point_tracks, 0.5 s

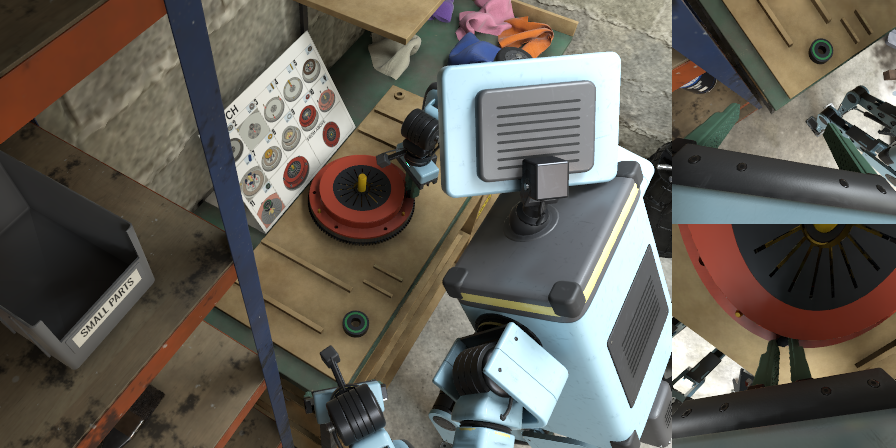R 185 -83 1477, 0 57 82, -46 -73 51, 14. L 11 305 1107, -9 12 99, 98 -16 11, 110. Base. Camera 1237, 0 -57 -82
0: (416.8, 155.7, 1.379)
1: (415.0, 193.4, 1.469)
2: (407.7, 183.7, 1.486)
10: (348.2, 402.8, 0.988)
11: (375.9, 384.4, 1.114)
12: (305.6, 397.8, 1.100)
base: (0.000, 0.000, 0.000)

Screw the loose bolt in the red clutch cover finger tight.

0: (416.9, 156.3, 1.378)
1: (412.7, 192.2, 1.471)
2: (409.9, 185.9, 1.482)
10: (348.3, 402.8, 0.988)
11: (375.9, 384.5, 1.113)
12: (305.7, 397.9, 1.100)
